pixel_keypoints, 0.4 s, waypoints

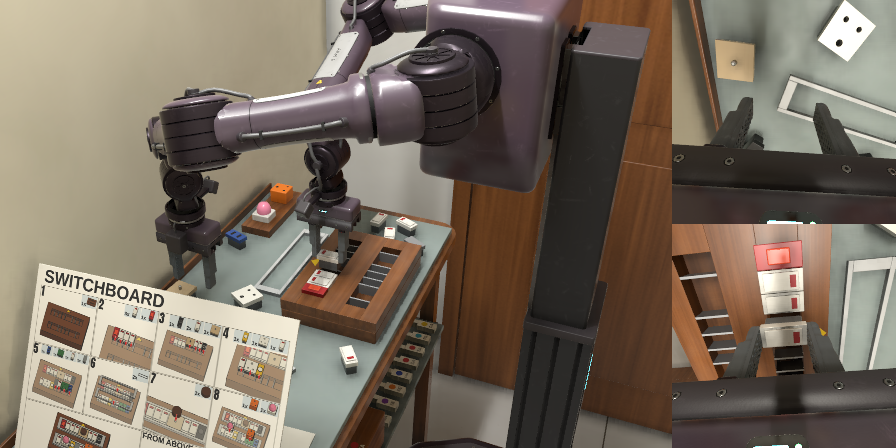R -13 55 1450, 1 85 53, -92 -20 34, 44. L -260 95 1389, 1 85 53, 89 23 -38, 60. Base. Camera 935, -1 -85 -53

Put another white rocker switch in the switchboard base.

R491461501506546503479537500 L351493500
